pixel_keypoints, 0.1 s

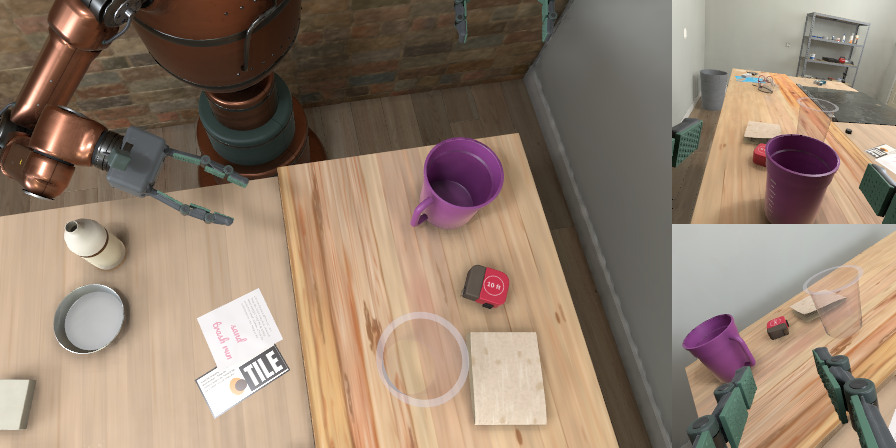R -180 -43 848, 90 36 24, -31 92 -22, 58. L 312 -342 937, -5 97 -23, -99 -3 12, 138. Camera 1039, 1 -35 -94

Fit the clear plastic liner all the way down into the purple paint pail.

R360441458437467473415530471 L665143500623224500711222500
